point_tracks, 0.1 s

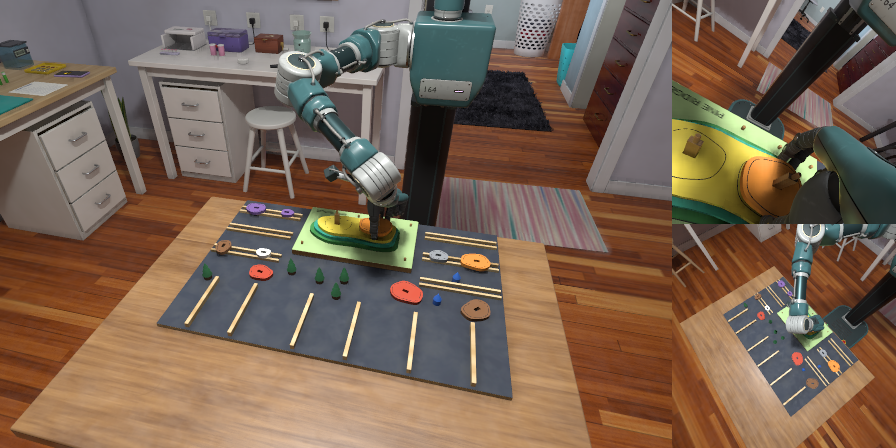R 103 3 999, 0 79 61, 38 -56 73, 57, tips 15 11 124, 24 83 126, 6 83 125, -10 43 56, -22 41 51. Camera 667, 0 -80 -60
0: (382.0, 180.9, 0.926)
1: (373.2, 233.7, 0.971)
2: (383.3, 215.3, 1.028)
3: (0.015, 0.011, 0.124)
4: (0.024, 0.083, 0.126)
5: (0.006, 0.083, 0.125)
6: (-0.010, 0.043, 0.056)
7: (-0.022, 0.041, 0.051)

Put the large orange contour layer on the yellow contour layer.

0: (382.0, 180.9, 0.926)
1: (373.2, 233.7, 0.971)
2: (383.3, 215.4, 1.027)
3: (0.015, 0.010, 0.124)
4: (0.024, 0.084, 0.126)
5: (0.006, 0.084, 0.125)
6: (-0.011, 0.043, 0.055)
7: (-0.021, 0.041, 0.051)
